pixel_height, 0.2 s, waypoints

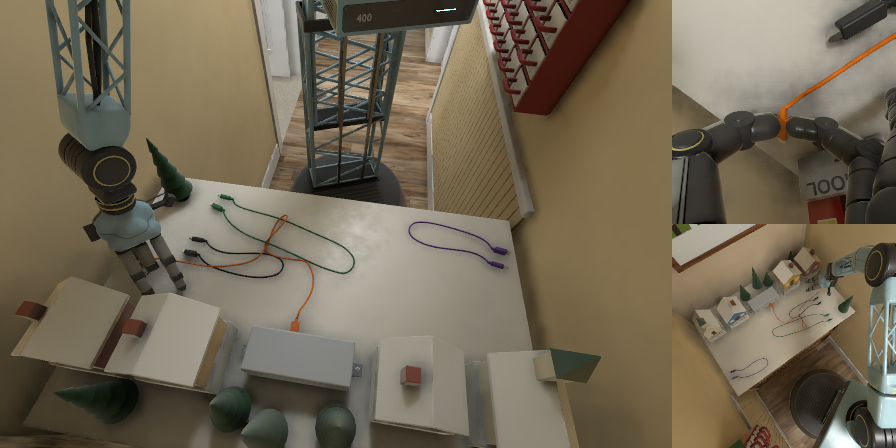R -421 652 314, -15 97 -20, 72 -3 -70, 4, tips 0 -16 158, 30 105 171, 0 12 159, -30 105 172. Base. Camera 676, 2 84 54, 100 -2 0

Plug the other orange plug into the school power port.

R142261023500500500496t500505497i500493503m500496499r500498500 B500500500
